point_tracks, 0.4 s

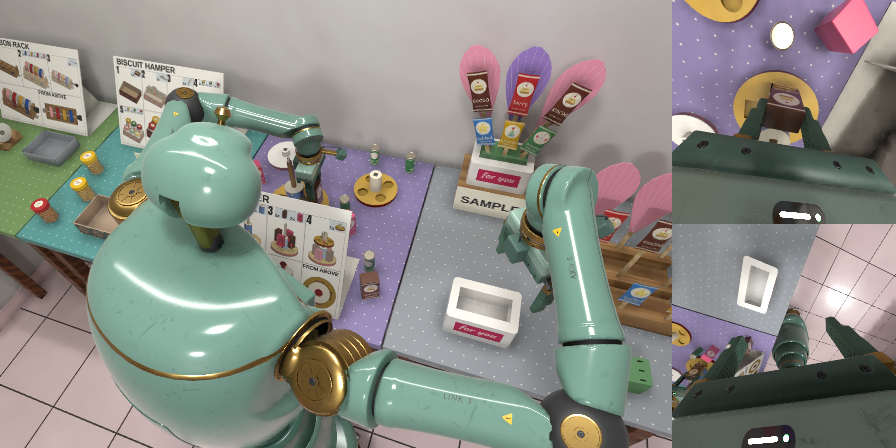R 314 87 754, 6 61 79, 24 76 -60, 110. L -62 -103 1261, 6 61 79, -29 77 -57, 45. Base. Camera 1049, -6 -61 -79
0: (540.5, 232.7, 0.659)
1: (501.3, 244.2, 0.793)
2: (538.8, 307.7, 0.714)
10: (308.8, 156.6, 1.166)
11: (309.7, 195.5, 1.242)
12: (317.0, 178.9, 1.279)
base: (0.000, 0.000, 0.000)

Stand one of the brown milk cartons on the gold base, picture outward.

0: (540.7, 232.9, 0.659)
1: (501.5, 244.4, 0.793)
2: (539.0, 307.9, 0.714)
10: (306.8, 158.7, 1.179)
11: (308.4, 195.7, 1.258)
12: (314.7, 181.9, 1.289)
